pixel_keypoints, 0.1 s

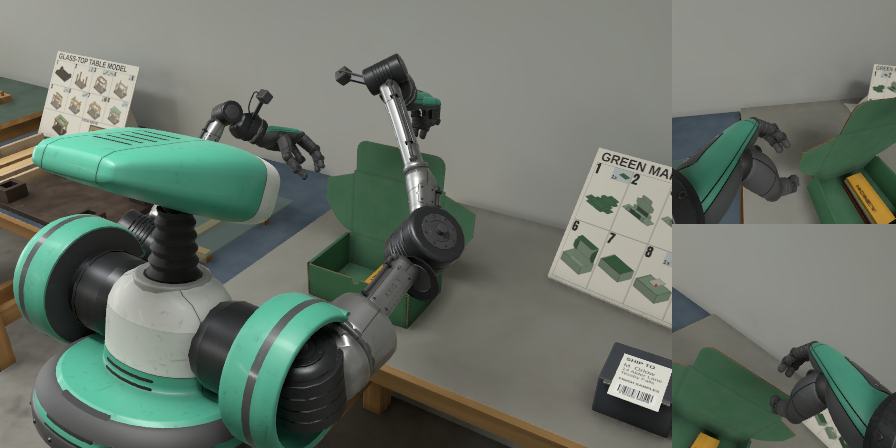R 153 -170 1346, 13 77 62, 52 -58 62, 36, tips 15 23 124, 23 74 125, 6 75 125, -10 40 65, -21 39 59. L -57 -123 1513, 57 82 1, -55 39 -74, 42, tips 15 -18 124, 24 -75 125, 7 -75 126, -10 -40 66, -22 -39 60. Base. Camera 1629, -2 -88 -48

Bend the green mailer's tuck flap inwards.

R570310511569398513580379509t500503500i501498501m500498500r500500501l500500501 L445354504470424501485409507t500500500m500500500r500499500l500501499 B500500500
